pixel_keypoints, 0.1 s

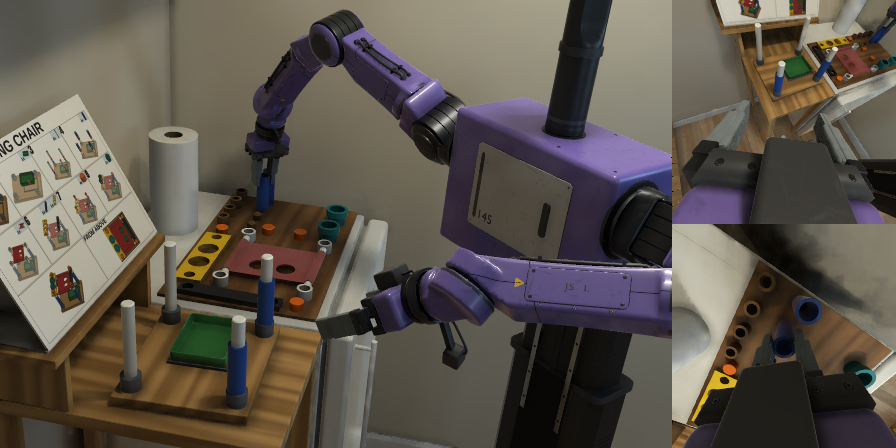R -179 -112 1991, -16 81 56, 85 -17 49, 30. L 23 123 1108, -65 23 72, 66 -28 69, 94. Base. Camera 1735, 7 -90 -44

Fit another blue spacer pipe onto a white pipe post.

R432344486423411490431408483 L578611500 B500500500
